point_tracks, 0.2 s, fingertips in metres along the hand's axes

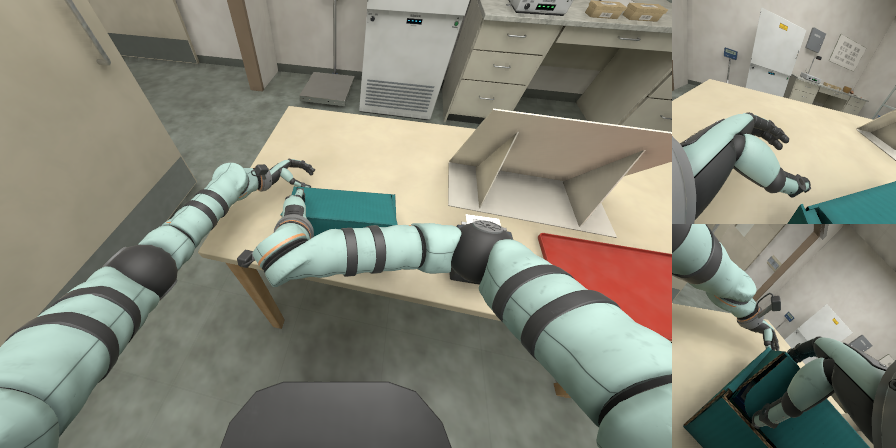R -84 -9 557, 0 23 97, 0 -97 23, 78, tips 13 -4 104, 18 86 105, 3 86 105. L -76 -129 715, 90 32 31, -8 80 -59, 51, tips 13 -6 105, 18 -70 106, 3 -70 105. Base. Head 0 45. Camera 1333, 0 -59 -81
0: (286.5, 201.8, 0.440)
1: (295.9, 241.0, 0.545)
2: (297.3, 197.4, 0.568)
3 thumb: (0.013, -0.004, 0.104)
4 index: (0.018, 0.086, 0.105)
5 middle: (0.003, 0.086, 0.105)
10: (265.9, 160.2, 0.677)
11: (306.1, 186.2, 0.694)
12: (309.7, 168.4, 0.736)
13 thumb: (0.013, -0.006, 0.105)
14 index: (0.018, -0.070, 0.106)
15 middle: (0.003, -0.070, 0.105)
base: (0.000, 0.000, 0.000)
head: (-0.001, 0.781)

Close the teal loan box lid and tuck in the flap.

0: (286.2, 211.3, 0.441)
1: (295.5, 250.1, 0.545)
2: (297.1, 205.2, 0.570)
3 thumb: (0.013, -0.010, 0.103)
4 index: (0.018, 0.088, 0.105)
5 middle: (0.003, 0.089, 0.105)
10: (265.9, 160.2, 0.677)
11: (306.2, 185.9, 0.694)
12: (309.7, 168.7, 0.734)
13 thumb: (0.013, -0.009, 0.105)
